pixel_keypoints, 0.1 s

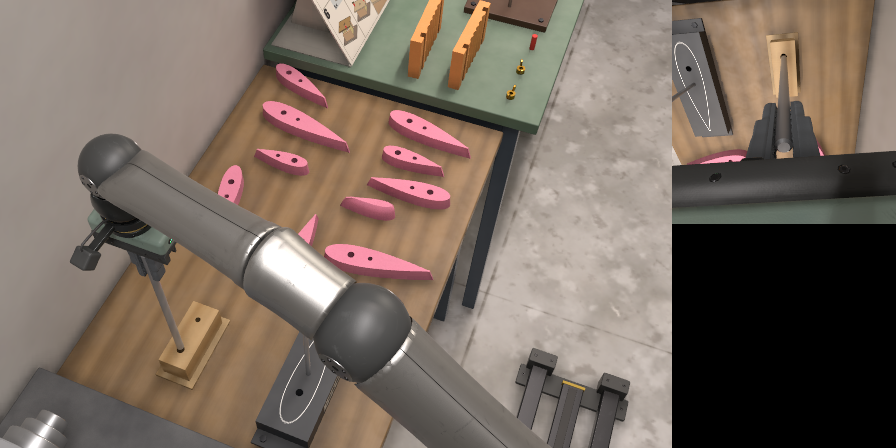R -260 63 1106, 1 58 81, -92 -30 23, 11. Base. Camera 1985, -2 -58 -81

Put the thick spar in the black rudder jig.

R297486495321565497309559494
